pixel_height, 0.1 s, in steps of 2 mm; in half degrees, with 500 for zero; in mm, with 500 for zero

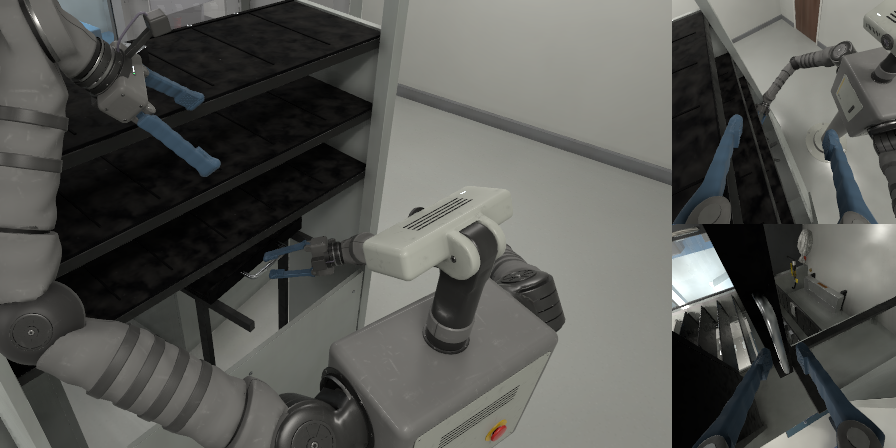R -112 1014 1080, -96 29 0, 28 94 -19, 39. L -178 410 717, 58 71 40, 31 26 -91, 124. Camera 1925, 4 62 78, 100 -6 0

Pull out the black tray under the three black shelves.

R271264455500500500461 L199131757
